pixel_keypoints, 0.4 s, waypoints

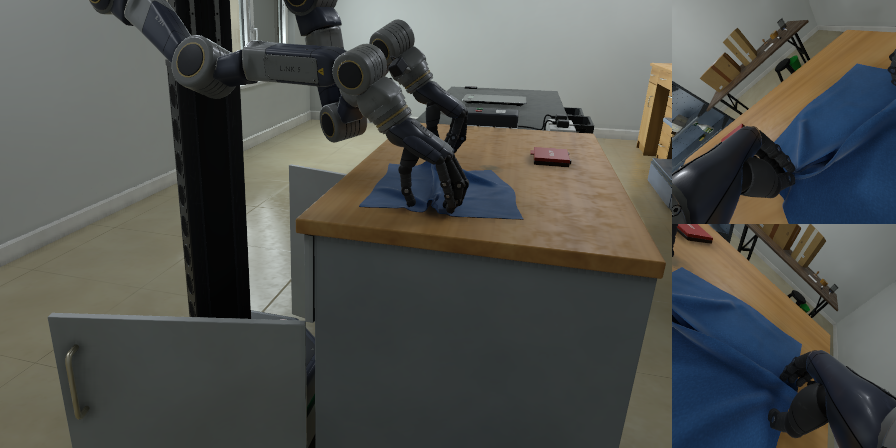R 149 -40 934, -1 94 34, 97 9 -23, 46, tips 16 22 125, 21 80 126, 4 87 125, -12 88 122, -28 89 109. L 215 -144 1130, 0 94 35, -97 -8 23, 0, tips 15 -39 126, 22 -52 126, 4 -50 125, -13 -47 122, -27 -49 109. Camera 1151, 1 -94 -35

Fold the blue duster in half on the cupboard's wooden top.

R592357502570462500604466503t500501499i500493499m500487500r500483500l500483500 L610299500t501488496i499508497m500502500r500500500l500500500
